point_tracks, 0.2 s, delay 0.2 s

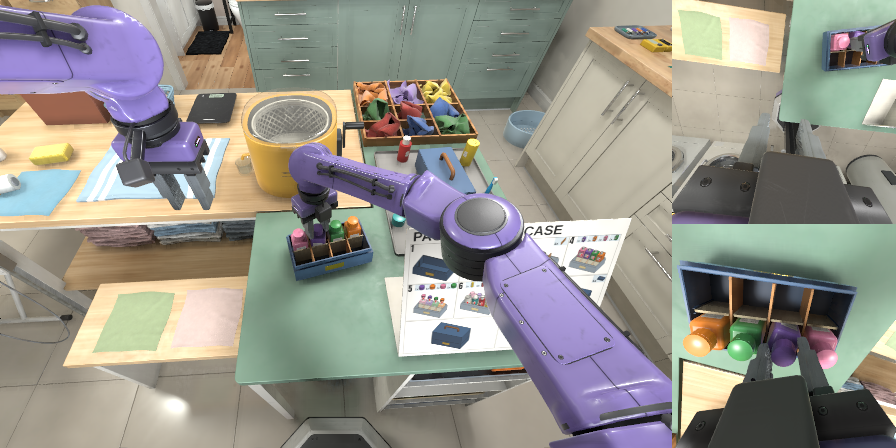R -48 11 759, 0 62 79, -82 45 -35, 33. L -226 -40 474, 0 62 79, 100 0 0, 35. Base. Head 0 52. Camera 700, 0 -62 -79
0: (313.3, 194.3, 0.665)
1: (324.7, 222.6, 0.769)
2: (306.7, 232.3, 0.750)
10: (154.3, 132.4, 0.380)
11: (208.2, 197.6, 0.474)
12: (173.2, 197.8, 0.474)
base: (0.000, 0.000, 0.000)
head: (0.000, 0.907)

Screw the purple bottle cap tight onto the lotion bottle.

0: (313.3, 194.3, 0.665)
1: (323.4, 223.3, 0.767)
2: (308.1, 231.5, 0.751)
10: (154.4, 132.4, 0.380)
11: (208.3, 197.7, 0.474)
12: (173.3, 197.8, 0.474)
head: (0.002, 0.908)
